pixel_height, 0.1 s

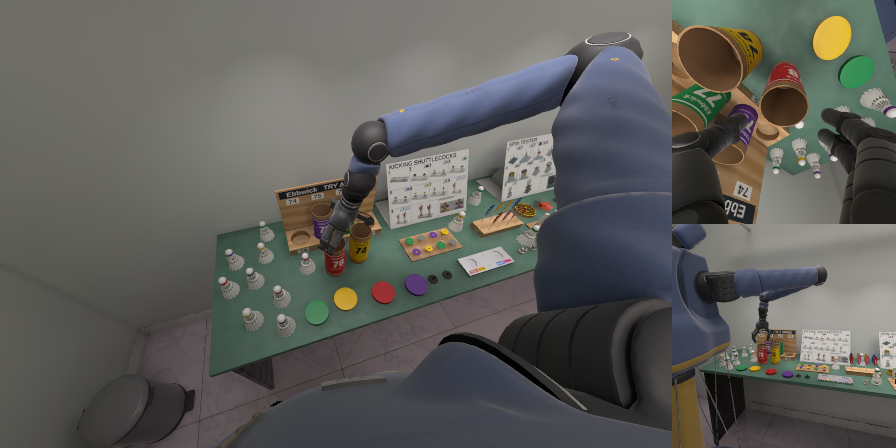R -4 594 475, -24 97 11, -44 -1 -90, 96, tips 0 -60 176, 15 58 178, -15 58 178. Base. Camera 813, 0 75 66, 100 0 0

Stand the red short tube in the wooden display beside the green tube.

R335237208500500500501t500500500i500500500m500500500 B500500500
